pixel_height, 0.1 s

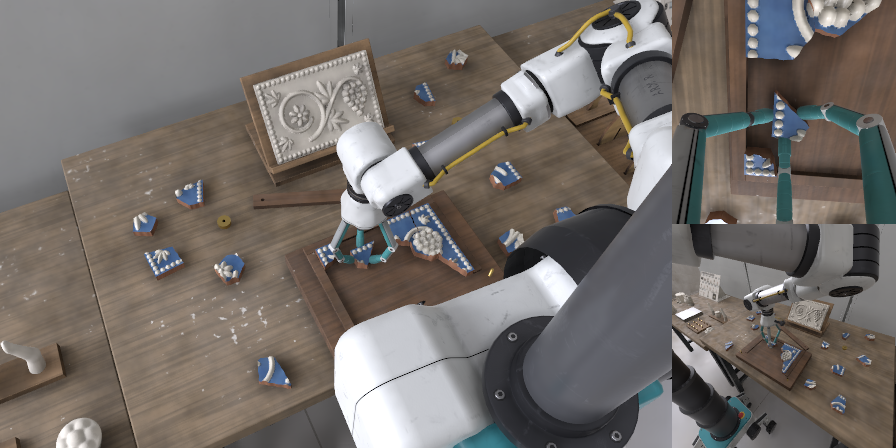R 50 953 555, 0 100 0, 2 0 -100, 29, tips 0 -19 198, 20 12 199, -17 11 199. Base. Camera 997, 0 84 55, 100 0 0

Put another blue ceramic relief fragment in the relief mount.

R360252044500500500503t500498500i502501500m498501500 B500500500
